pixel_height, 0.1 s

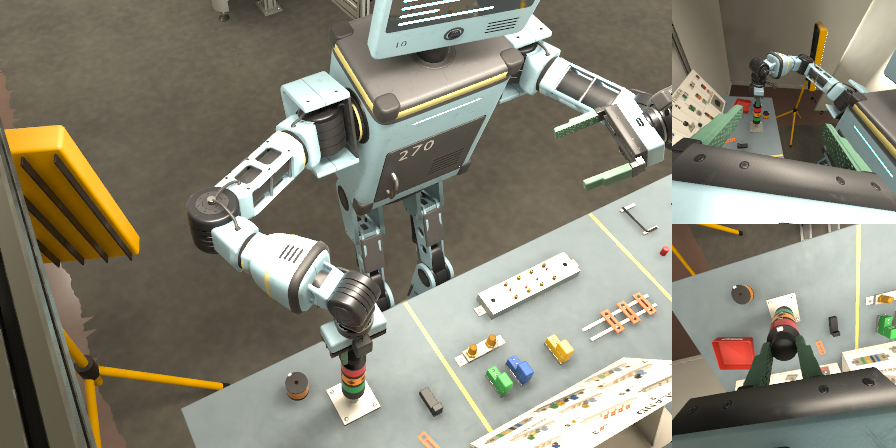R 13 1138 531, 0 100 0, 90 0 44, 32. L 387 804 728, -92 34 -19, -19 1 98, 110. Base. Camera 1376, -1 80 59, 100 2 0

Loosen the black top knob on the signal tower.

R352352238500458500468 L575155572 B500500500
